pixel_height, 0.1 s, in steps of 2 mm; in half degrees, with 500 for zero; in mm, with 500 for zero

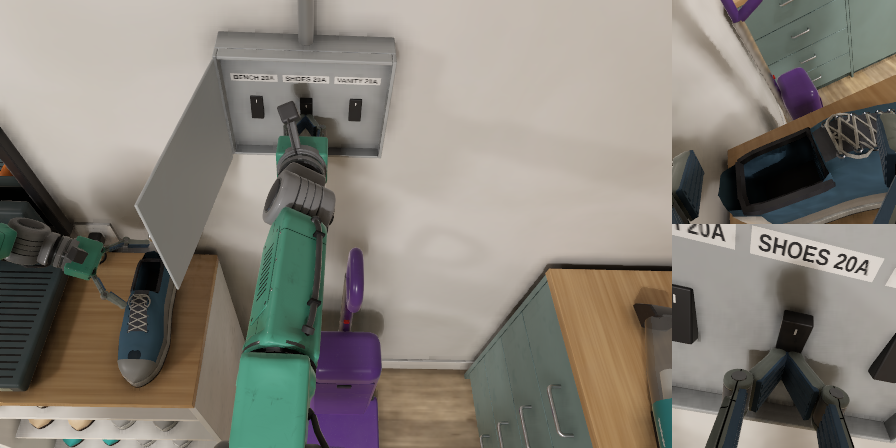R -29 553 578, 0 26 97, 100 0 0, 0. L -383 915 492, 89 45 -7, -16 16 -97, 116. Camera 1908, 3 82 57, 100 -4 0

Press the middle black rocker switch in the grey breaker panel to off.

R305125679500500500500 L138273496
